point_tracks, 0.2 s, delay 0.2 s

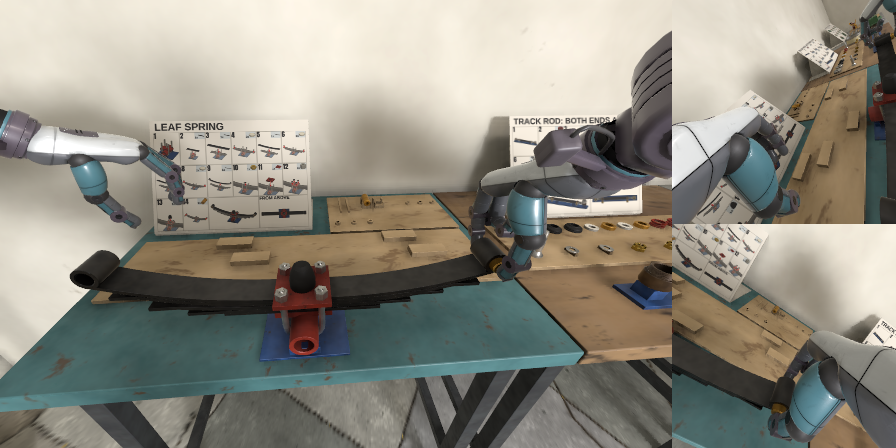R 232 41 387, 0 86 52, -5 -52 86, 35, tips 22 20 153, 21 96 155, 9 54 93. L -335 -33 475, 19 73 66, -69 57 -45, 57, tips 21 -19 153, 30 -97 155, 6 -96 155. Base. Head -4 31. Camera 386, 0 -86 -52
0: (520.3, 173.7, 0.325)
1: (501.6, 262.2, 0.364)
2: (480.7, 239.8, 0.411)
3: (0.022, 0.020, 0.153)
4: (0.021, 0.096, 0.155)
5: (0.009, 0.054, 0.093)
10: (101.9, 144.1, 0.397)
11: (130.9, 216.8, 0.458)
12: (172.9, 194.0, 0.492)
13: (0.021, -0.019, 0.153)
14: (0.030, -0.097, 0.155)
15: (0.006, -0.096, 0.155)
base: (0.000, 0.000, 0.000)
head: (-0.070, 0.542)

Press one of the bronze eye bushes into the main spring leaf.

0: (519.2, 173.0, 0.327)
1: (500.7, 261.1, 0.366)
2: (480.0, 238.9, 0.413)
3: (0.022, 0.020, 0.154)
10: (102.0, 144.1, 0.397)
11: (131.0, 216.8, 0.458)
12: (172.9, 194.1, 0.492)
